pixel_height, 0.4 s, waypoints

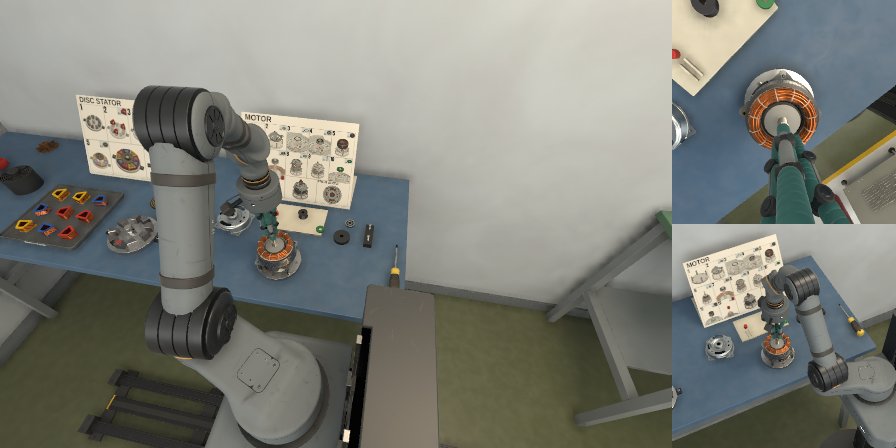R -183 669 539, 1 100 1, 99 0 -17, 9. Base. Camera 815, 0 76 65, 100 0 0

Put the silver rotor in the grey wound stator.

R271233146500500500513
